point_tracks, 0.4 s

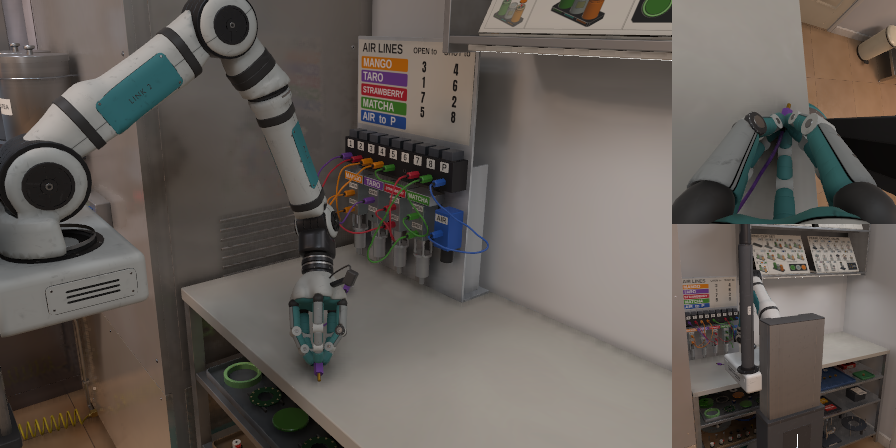R -31 232 1069, 2 92 -38, -96 13 25, 8, tips 0 -10 148, 9 -2 147, 7 11 149, -7 11 149, -12 -4 148. Base. Camera 594, 0 -95 -32
0: (316.8, 288.7, 1.115)
1: (325.3, 353.5, 1.065)
2: (310.1, 354.7, 1.072)
3: (0.000, -0.010, 0.148)
4: (0.009, -0.002, 0.147)
5: (0.007, 0.011, 0.149)
6: (-0.007, 0.011, 0.149)
7: (-0.012, -0.004, 0.148)
base: (0.000, 0.000, 0.000)

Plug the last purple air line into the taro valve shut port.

0: (308.1, 268.7, 1.116)
1: (322.2, 331.3, 1.068)
2: (311.2, 333.3, 1.070)
3: (0.000, -0.001, 0.143)
4: (0.000, 0.000, 0.142)
5: (0.004, 0.005, 0.146)
6: (0.000, 0.000, 0.142)
7: (-0.001, 0.000, 0.143)
